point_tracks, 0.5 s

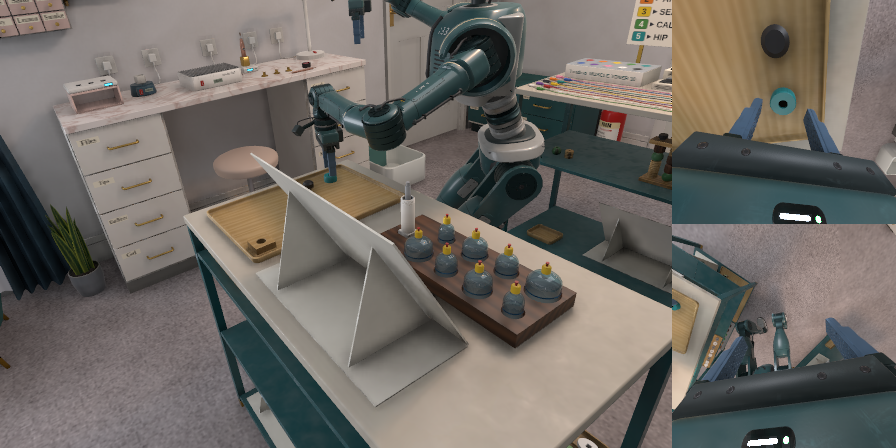R 80 -639 1530, 9 86 50, 16 -51 85, 110. L -17 -167 1319, 9 86 50, -23 -47 85, 59. Base. Camera 558, -9 -86 -50
0: (356.1, -2.7, 1.470)
1: (356.1, 39.4, 1.475)
2: (360.5, 33.6, 1.585)
10: (324.8, 127.1, 1.259)
11: (326.2, 161.7, 1.352)
12: (332.1, 171.4, 1.285)
base: (0.000, 0.000, 0.000)

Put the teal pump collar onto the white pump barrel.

10: (325.0, 136.3, 1.269)
11: (326.4, 170.1, 1.363)
12: (332.2, 180.1, 1.295)
